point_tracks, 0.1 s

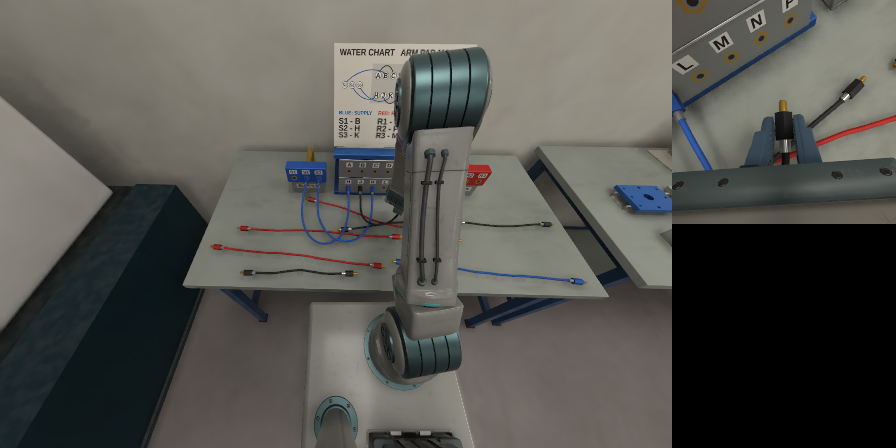R 251 -68 833, 31 7 95, 85 42 -31, 19. Base. Head 0 55. Camera 1539, 0 -57 -82
0: (401.7, 199.1, 0.719)
1: (397.6, 202.6, 0.839)
2: (407.5, 206.8, 0.827)
base: (0.000, 0.000, 0.000)
head: (-0.001, 0.961)

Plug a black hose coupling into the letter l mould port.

0: (400.5, 197.3, 0.729)
1: (395.4, 201.2, 0.848)
2: (400.7, 202.7, 0.844)
head: (-0.001, 0.960)
